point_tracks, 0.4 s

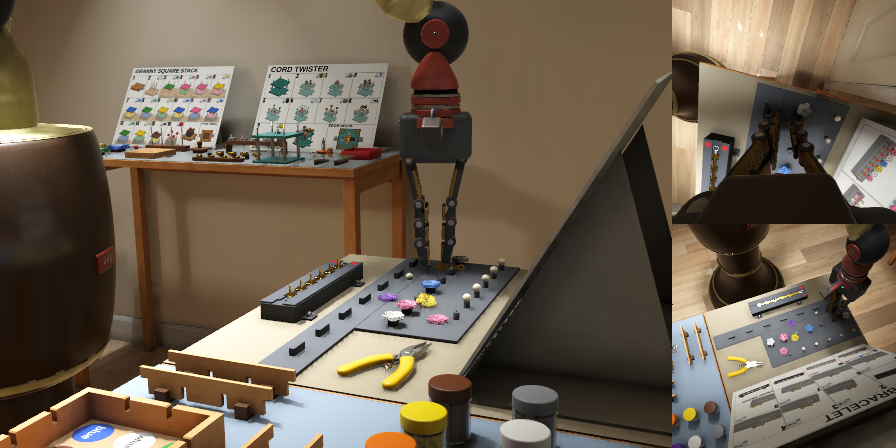R 133 32 1056, 2 98 21, 99 1 -13, 15. Camera 287, -2 -98 -21
0: (434.4, 157.3, 1.031)
1: (421.0, 246.5, 1.059)
2: (447.3, 246.8, 1.054)

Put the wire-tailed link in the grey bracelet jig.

0: (434.1, 158.3, 1.026)
1: (420.6, 247.9, 1.053)
2: (447.1, 248.2, 1.049)
